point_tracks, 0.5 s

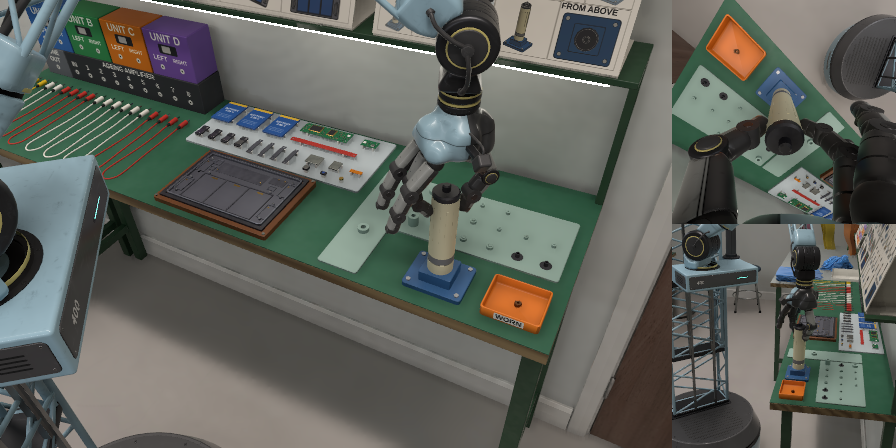R 175 -34 935, 2 76 65, -98 14 -14, 37, tips 0 -32 175, 30 95 176, 0 29 177, -30 95 176. Base. Camera 773, -6 -75 -66
0: (452.9, 137.9, 0.857)
1: (461.5, 199.2, 0.939)
2: (427.3, 204.2, 0.931)
3: (0.000, -0.032, 0.175)
4: (0.030, 0.095, 0.176)
5: (0.000, 0.029, 0.177)
6: (-0.030, 0.095, 0.176)
base: (0.000, 0.000, 0.000)

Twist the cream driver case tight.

0: (452.9, 138.2, 0.856)
1: (462.7, 199.8, 0.938)
2: (426.2, 203.6, 0.932)
3: (0.000, -0.033, 0.175)
5: (0.000, 0.030, 0.177)
